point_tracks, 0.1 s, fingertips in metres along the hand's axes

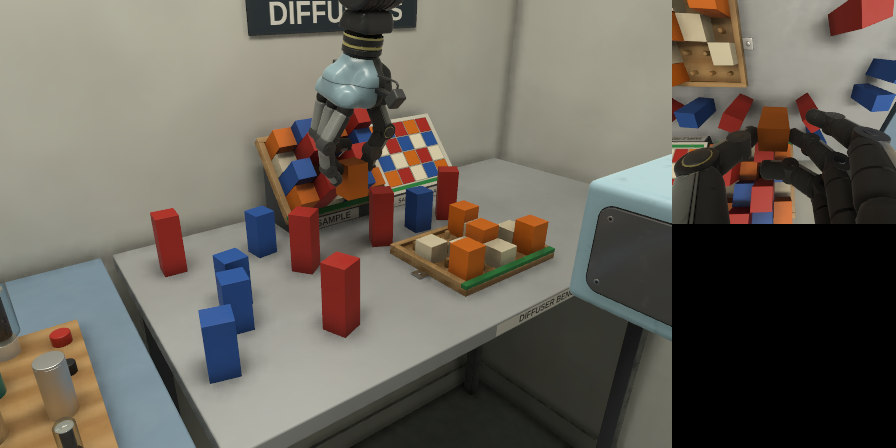R 16 -103 822, -12 85 52, -84 19 -50, 35, tips 0 -44 176, 30 37 178, 0 14 180, -30 -17 149. Base. Camera 1286, -2 -92 -40
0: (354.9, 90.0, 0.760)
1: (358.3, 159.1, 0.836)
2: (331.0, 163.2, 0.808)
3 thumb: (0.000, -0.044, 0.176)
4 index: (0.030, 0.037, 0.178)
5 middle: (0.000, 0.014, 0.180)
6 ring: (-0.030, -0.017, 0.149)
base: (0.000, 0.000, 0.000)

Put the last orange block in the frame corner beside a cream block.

0: (388.3, 88.4, 0.769)
1: (384.5, 157.7, 0.840)
2: (365.8, 160.4, 0.820)
3 thumb: (0.000, -0.034, 0.175)
4 index: (0.030, 0.036, 0.178)
5 middle: (0.000, 0.001, 0.175)
6 ring: (-0.030, -0.018, 0.149)
